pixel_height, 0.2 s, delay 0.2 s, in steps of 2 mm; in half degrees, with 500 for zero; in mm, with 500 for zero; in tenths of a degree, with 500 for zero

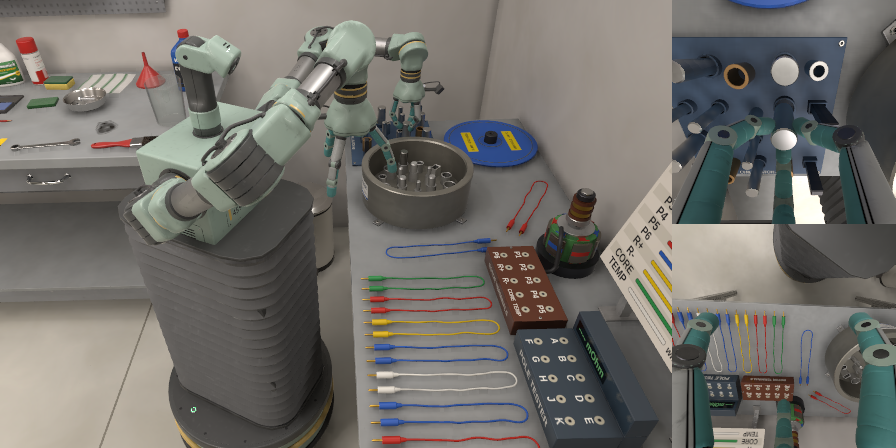R 15 544 853, 0 100 0, 45 0 89, 142, tips 0 -82 147, 71 41 147, -71 41 147. L 203 763 1442, 0 100 0, 51 0 -86, 22, tips 0 19 146, 17 -10 146, -16 -10 146. Base. Camera 1707, -2 63 78, 100 2 0

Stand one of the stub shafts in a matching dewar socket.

R350167581500500500500 L410101514500501500485t500483491i480512487m523514485 B500500500
